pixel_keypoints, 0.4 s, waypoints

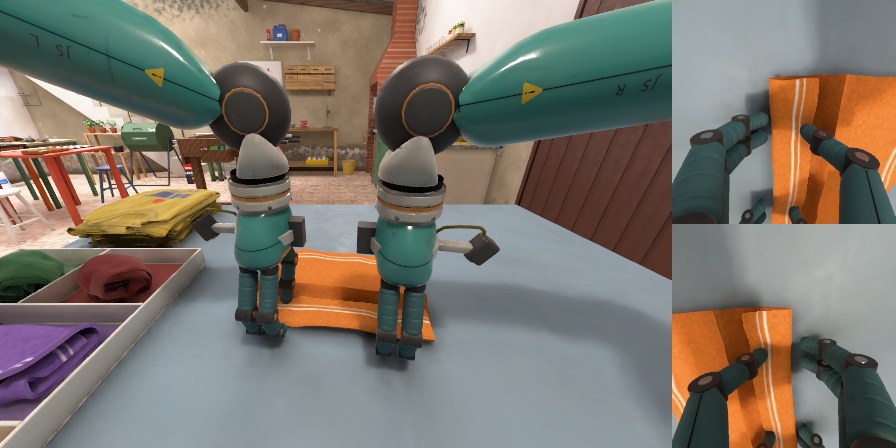R 68 122 291, 1 90 44, -16 43 -89, 35, tips 0 -27 145, 12 25 146, -12 25 147. L -75 111 316, 1 90 44, 16 -44 88, 35, tips 0 26 145, 12 -25 146, -12 -26 147. Base. Head 0 24. Camera 250, 0 -91 -41

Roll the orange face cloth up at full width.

R566518523554625502556668533t500505499i500496500m500496499 L432502522450604501437641532t500494499i500504499m500505499 B500500500
